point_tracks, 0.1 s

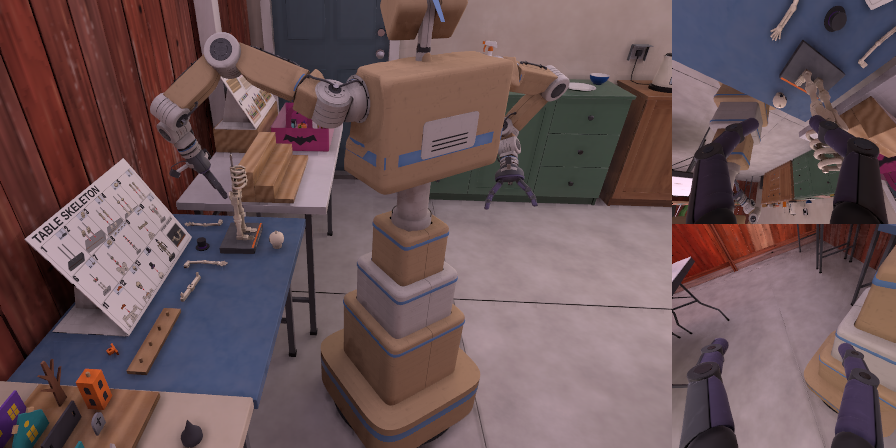R 578 -66 1466, -15 88 -45, -91 5 42, 126, tips 0 -74 146, 0 74 147. L -356 -104 1346, 34 66 66, -54 -44 72, 59, tips 0 38 146, 0 -38 146. Base. Camera 881, -1 -85 -53
0: (508.3, 173.3, 1.520)
1: (533.2, 201.6, 1.435)
2: (486.1, 204.8, 1.496)
3: (0.000, -0.074, 0.146)
4: (0.000, 0.074, 0.147)
10: (196.6, 158.8, 1.266)
11: (213.7, 183.9, 1.374)
12: (223.0, 193.8, 1.317)
13: (0.000, 0.038, 0.146)
14: (0.000, -0.038, 0.146)
base: (0.000, 0.000, 0.000)

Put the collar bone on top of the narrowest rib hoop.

0: (508.4, 173.3, 1.520)
1: (533.3, 201.6, 1.435)
2: (486.1, 204.8, 1.496)
10: (191.2, 168.0, 1.269)
11: (212.6, 194.4, 1.369)
12: (212.6, 206.7, 1.303)
base: (0.000, 0.000, 0.001)
